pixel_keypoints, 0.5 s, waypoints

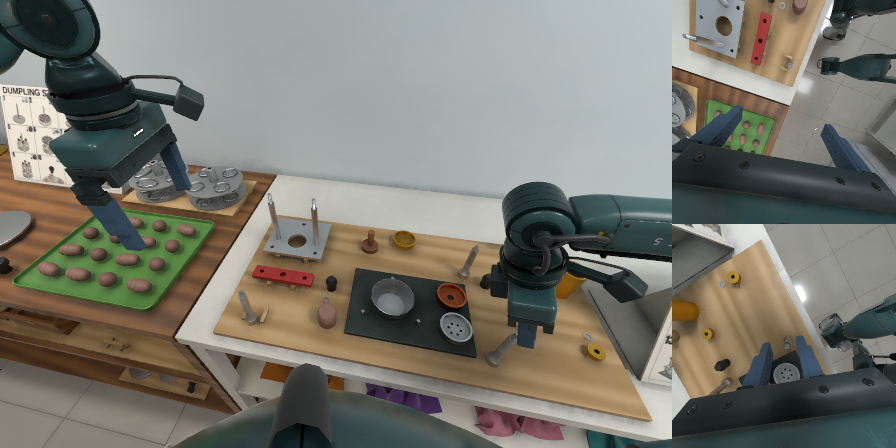R 287 156 420, 31 79 53, -44 61 -66, 34. L -235 -21 370, 0 73 69, -8 68 -73, 110. Base. Camera 538, 0 -73 -68

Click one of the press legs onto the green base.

R675603593674653574673698580 L274343500 B500500500
